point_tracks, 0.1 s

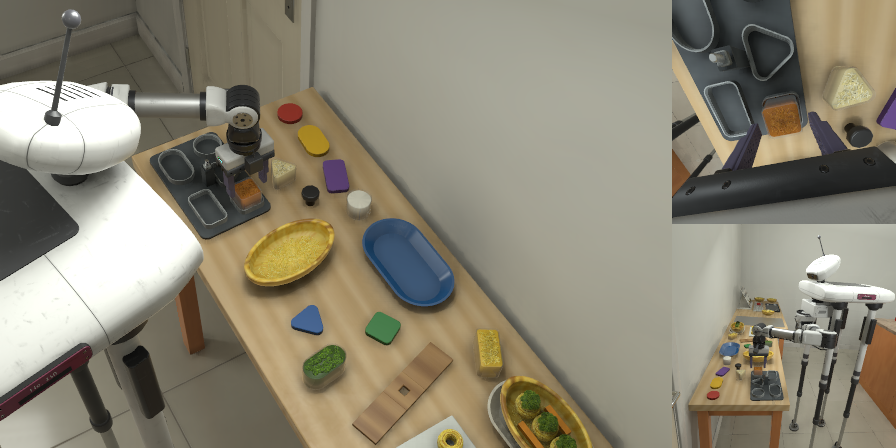R -187 -85 1761, -5 61 79, 83 -42 37, 66. Base. Camera 1418, 5 -61 -79
0: (243.7, 143.3, 1.666)
1: (227.9, 190.8, 1.745)
2: (263.6, 174.2, 1.778)
base: (0.000, 0.000, 0.000)

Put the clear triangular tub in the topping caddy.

0: (250.1, 133.6, 1.661)
1: (234.7, 183.5, 1.737)
2: (268.9, 163.5, 1.775)
